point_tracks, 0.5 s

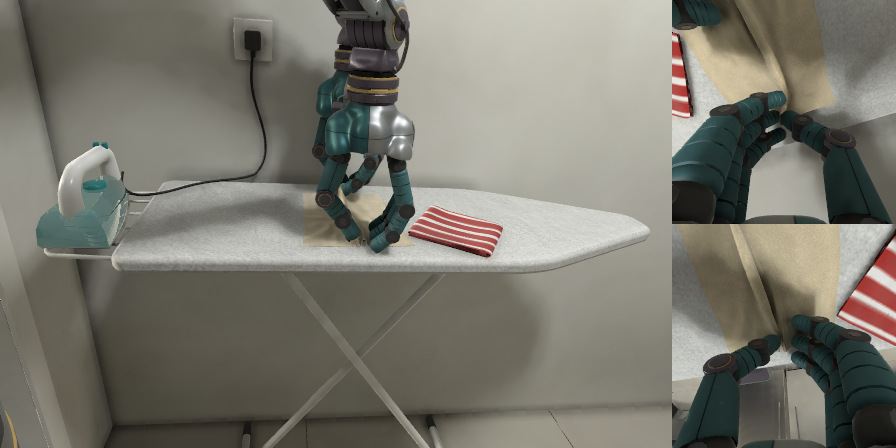R 50 8 808, -3 90 43, 100 5 -3, 17, tips 0 -21 230, 37 24 234, 0 25 234, -37 26 235. L 25 -103 984, -5 90 43, -96 -17 24, 0, tips 0 9 229, 37 -8 233, 0 -18 236, -37 -8 233. Camera 1262, 7 -90 -43
0: (366.2, 166.0, 0.756)
1: (352.0, 227.0, 0.809)
2: (372.0, 228.1, 0.808)
3: (0.000, -0.021, 0.230)
4: (0.037, 0.024, 0.234)
5: (0.000, 0.025, 0.234)
6: (-0.037, 0.026, 0.235)
10: (349.5, 125.3, 0.933)
11: (341.7, 177.3, 0.987)
12: (350.2, 178.6, 0.982)
13: (0.000, 0.009, 0.229)
14: (0.037, -0.008, 0.233)
15: (0.000, -0.018, 0.236)
16: (-0.037, -0.008, 0.233)

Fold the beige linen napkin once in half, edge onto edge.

0: (368.4, 168.8, 0.758)
1: (353.8, 229.6, 0.811)
2: (375.8, 230.6, 0.809)
3: (0.000, -0.025, 0.232)
4: (0.037, 0.022, 0.234)
5: (0.000, 0.023, 0.234)
6: (-0.037, 0.023, 0.235)
10: (349.4, 125.2, 0.933)
11: (341.7, 177.3, 0.987)
12: (350.2, 178.6, 0.982)
13: (0.000, 0.006, 0.228)
14: (0.037, -0.007, 0.233)
15: (0.000, -0.008, 0.232)
